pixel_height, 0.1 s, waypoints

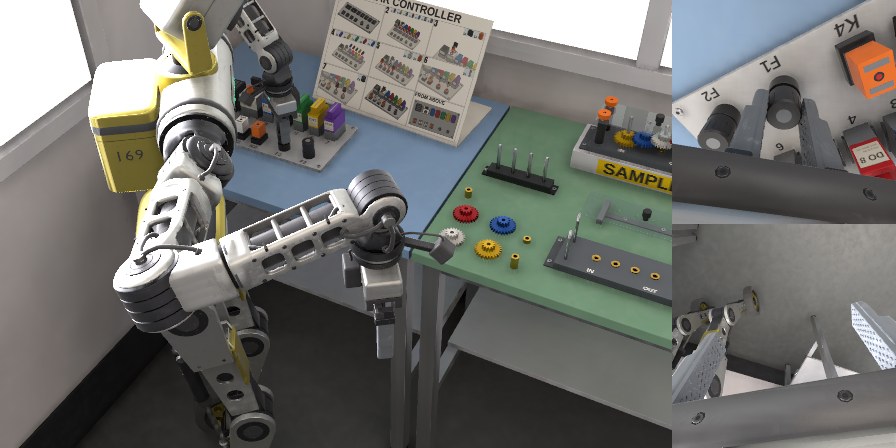R 23 881 793, 0 100 0, 11 0 -99, 110. L -173 1181 1649, 0 100 0, -36 0 93, 27. Base. Camera 1232, -3 67 75, 100 4 0

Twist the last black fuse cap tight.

R377316351 L282133051500534500473 B499500501
